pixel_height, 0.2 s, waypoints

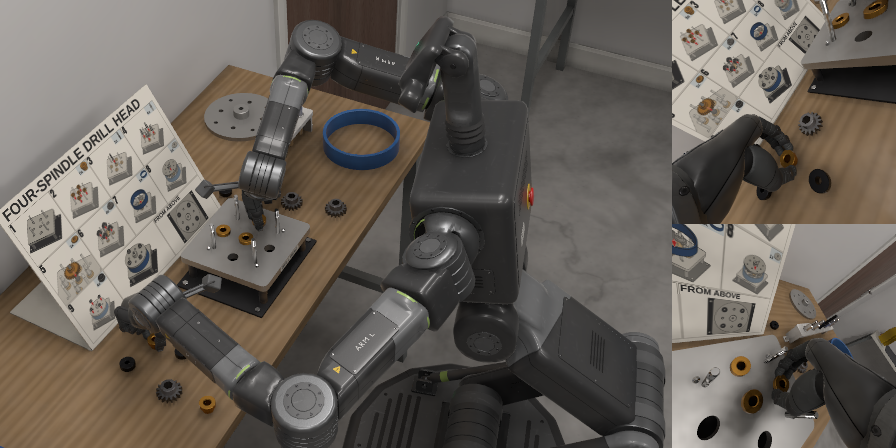R -155 1311 1413, 5 100 2, -20 -1 98, 19, tips 15 28 124, 24 60 125, 7 64 125, -10 43 56, -22 41 51. L -325 1368 1164, 0 100 0, 53 0 -85, 20, tips 15 -28 125, 24 -62 126, 6 -63 125, -9 -40 61, -21 -40 55. Camera 1391, 0 68 73, 100 0 0

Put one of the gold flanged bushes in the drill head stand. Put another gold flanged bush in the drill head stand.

R256217080500500500485t501514496i499497499m499491496r500500501l501499501 L154336023500500500485t501483496i499509497m500507497r500500498l500500498
